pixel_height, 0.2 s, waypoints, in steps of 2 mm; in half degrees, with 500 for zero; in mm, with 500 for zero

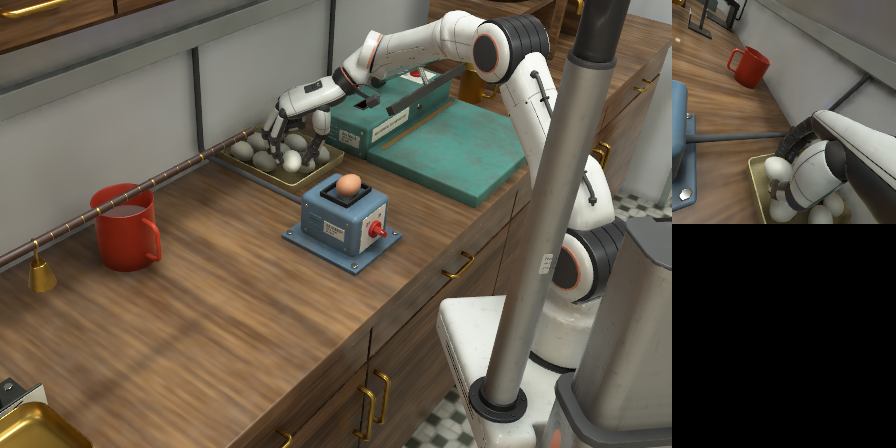R -50 836 1406, -17 98 -2, -98 -17 -13, 38, tips 22 36 177, 34 95 178, 9 95 178, -15 61 79, -31 59 72. Camera 1756, 3 59 81, 100 -6 0

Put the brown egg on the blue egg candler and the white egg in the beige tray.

R292160454500500500485t500508499i500496499m500497499r500500500l501500501
